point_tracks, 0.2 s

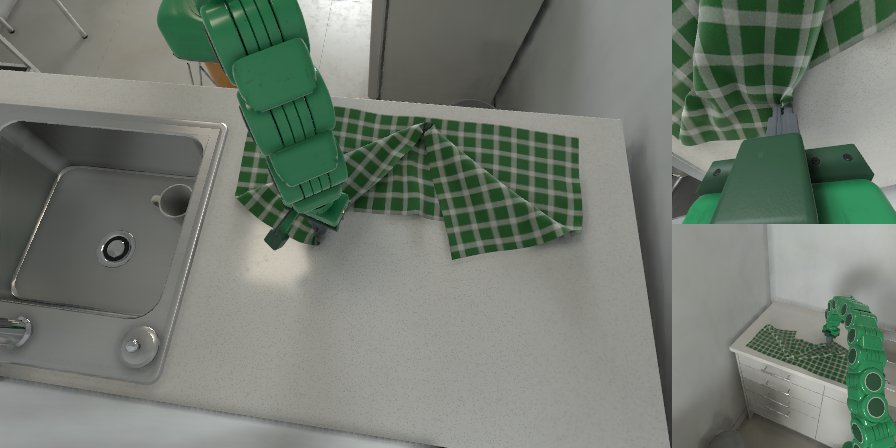R -27 -1 686, 5 34 94, 90 39 -19, 2. Camera 1564, -5 -35 -93
0: (313.2, 195.3, 0.573)
1: (314.9, 220.1, 0.688)
2: (325.9, 225.0, 0.683)

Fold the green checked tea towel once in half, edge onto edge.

0: (309.1, 182.4, 0.550)
1: (312.1, 210.5, 0.665)
2: (323.0, 215.8, 0.660)
